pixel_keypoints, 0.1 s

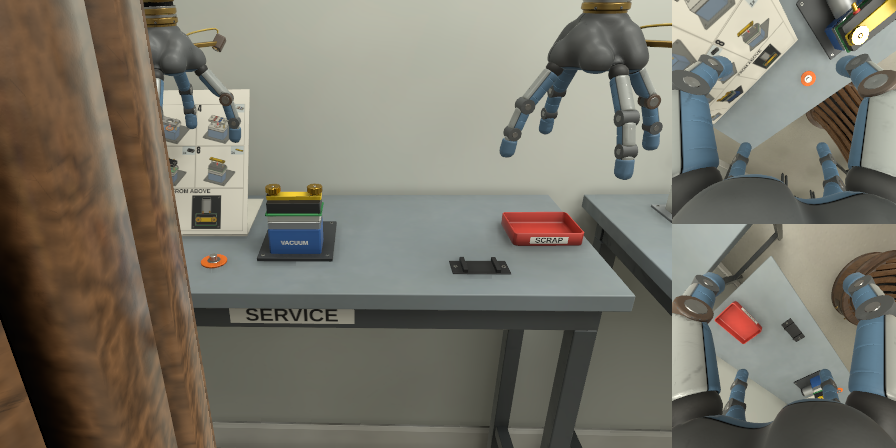R 362 -120 763, 2 90 43, -100 6 -7, 195, tips 0 -110 179, 109 0 179, 0 109 179, -109 0 179. L -280 -157 907, 2 90 43, 100 -3 0, 180, tips 0 100 179, 100 0 179, 0 -100 179, -100 0 179. Base. Camera 465, -2 -90 -43

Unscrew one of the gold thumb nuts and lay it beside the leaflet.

R757252500t500500500m500500500 L338262500399368486300366513t500494500i489500500m500511500r511500500 B500500500
